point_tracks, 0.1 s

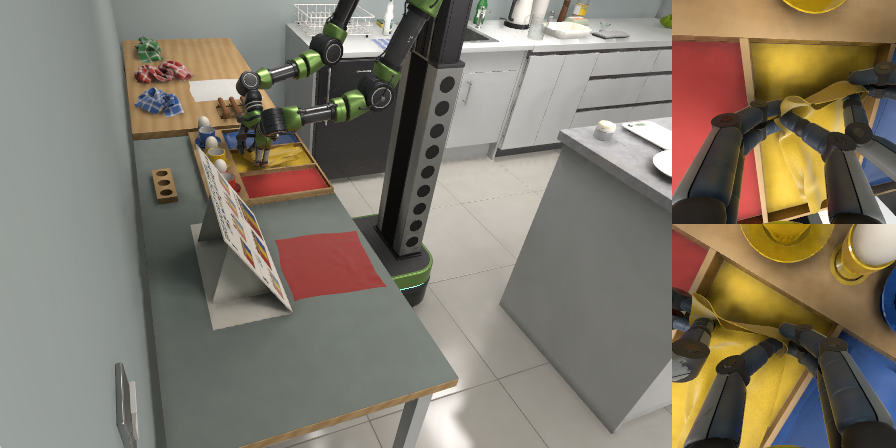R -329 -265 1731, -33 90 30, -82 -43 38, 0, tips 0 -7 146, 12 3 147, -12 5 148. L -274 -218 1677, -29 67 68, -24 -74 63, 0, tips 0 4 141, 12 -6 144, -12 -7 145. Base. Camera 1685, 8 -80 -60
0: (253.7, 118.2, 1.695)
1: (246.5, 151.0, 1.727)
2: (242.3, 148.9, 1.735)
3: (0.000, -0.007, 0.146)
4: (0.012, 0.003, 0.147)
5: (-0.012, 0.005, 0.148)
10: (263.4, 133.6, 1.596)
11: (256.8, 159.1, 1.684)
12: (257.5, 162.8, 1.671)
13: (0.000, 0.004, 0.141)
14: (0.012, -0.006, 0.144)
15: (-0.012, -0.007, 0.145)
base: (0.000, 0.000, 0.000)

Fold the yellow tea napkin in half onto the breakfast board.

0: (250.8, 119.0, 1.693)
1: (244.2, 151.9, 1.726)
2: (239.9, 149.9, 1.734)
3: (0.000, 0.021, 0.129)
4: (0.012, -0.017, 0.136)
5: (-0.012, -0.019, 0.135)
10: (261.2, 135.0, 1.592)
11: (255.1, 160.4, 1.681)
12: (256.0, 164.2, 1.668)
13: (0.000, -0.011, 0.133)
14: (0.012, 0.006, 0.138)
15: (-0.012, 0.008, 0.138)
